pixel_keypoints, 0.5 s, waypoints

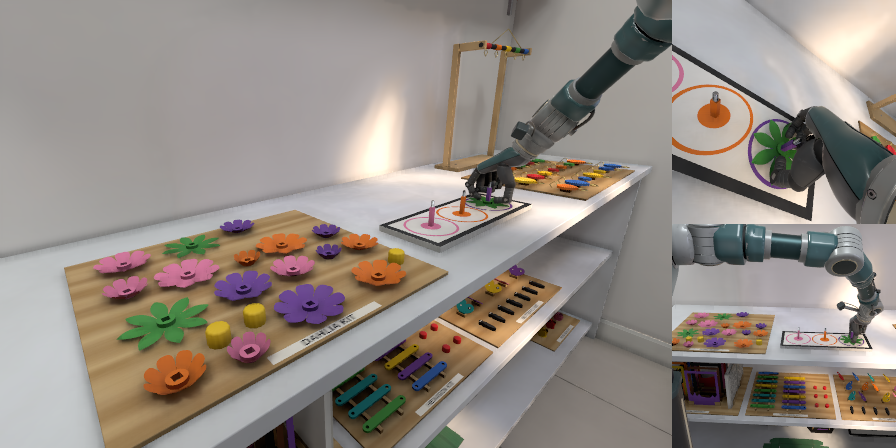R 361 -49 829, -4 96 27, -61 -24 75, 19, tips 17 24 106, 17 70 107, 6 44 72, -10 40 62, -21 40 57. Base. Camera 261, -2 -94 -35

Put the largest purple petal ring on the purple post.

R659389498656467501644463495t500500500i500500500m500500502r500501504l500500503 B500500500
